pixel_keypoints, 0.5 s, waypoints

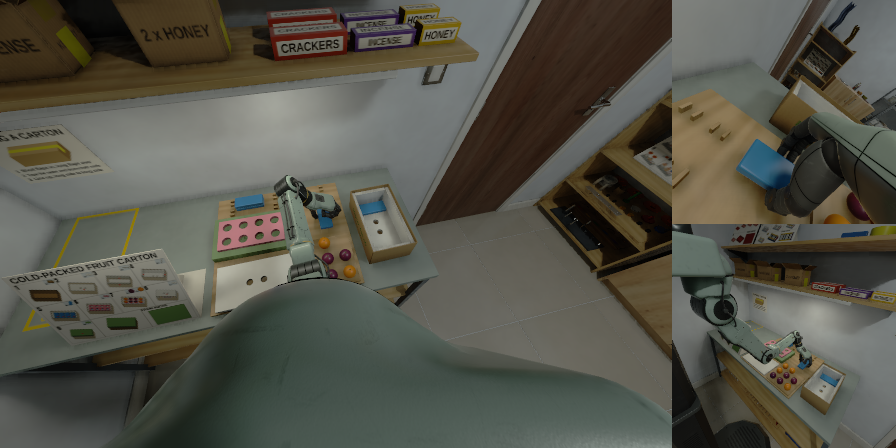R -50 -42 996, 2 53 85, 98 -19 10, 53, tips 20 18 149, 31 89 150, 8 90 150, -13 50 72. Base. Head -12 57. Camera 871, 0 -54 -84

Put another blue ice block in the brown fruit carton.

R486436408481468419495464418t500503500i500498500m500499500r500500504 B500500500 E499500
